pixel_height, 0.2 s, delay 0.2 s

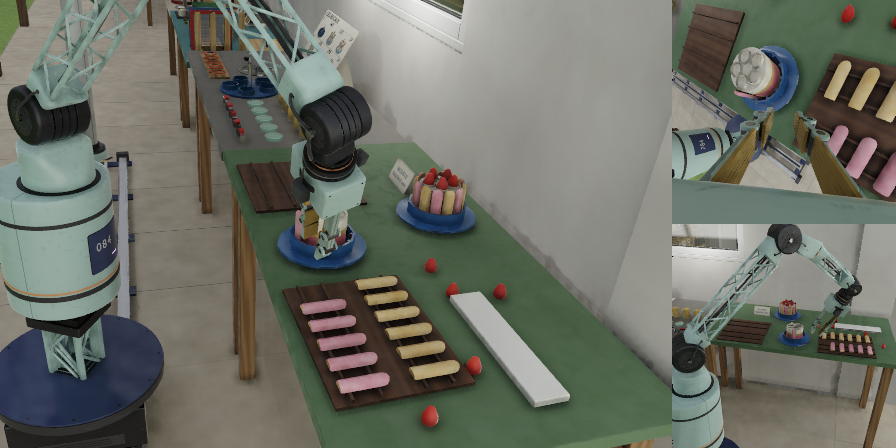R 6 632 1110, -5 89 46, 53 41 -74, 42. Base. Camera 743, 3 47 88, 100 -7 0

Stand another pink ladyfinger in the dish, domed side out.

R325249101482493525500 B500500500
